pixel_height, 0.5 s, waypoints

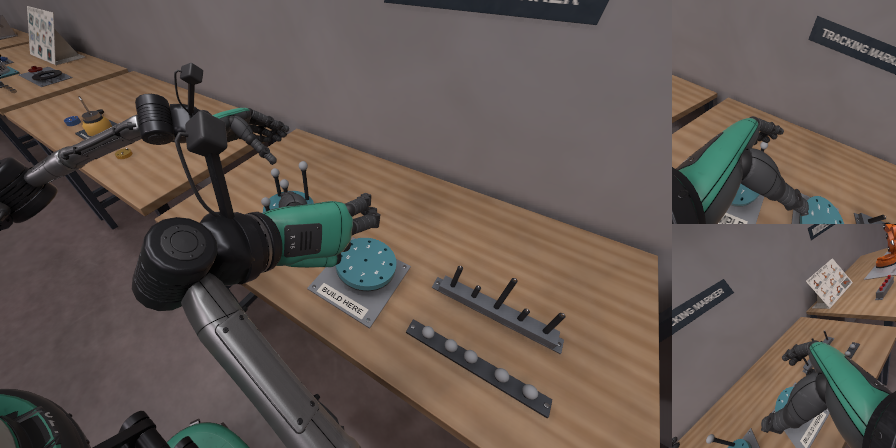R -19 276 316, 5 46 89, 99 7 -9, 90, tips 15 -5 124, 23 99 125, 6 99 125, -10 40 66, -21 39 60. L -132 335 570, 81 58 -7, -8 0 -100, 96, tips 15 12 123, 21 -106 124, 4 -106 125, -13 -107 122, -28 -104 102. Base. Camera 652, -2 71 70, 100 3 0

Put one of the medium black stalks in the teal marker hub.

R392240296471531498499t500500501i500501500m500500500r500500500l500500500 L277145310t500500500i500500500m500500500l500500500 B500500500
